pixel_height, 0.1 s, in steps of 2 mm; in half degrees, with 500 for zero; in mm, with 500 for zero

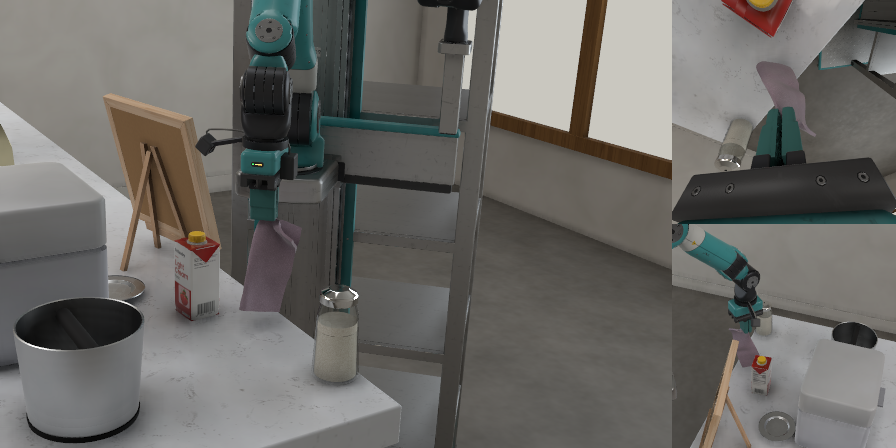R -91 419 1286, 0 100 0, 16 0 99, 3. Camera 1524, 2 32 95, 100 -5 0

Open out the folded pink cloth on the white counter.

R263210552500500500497
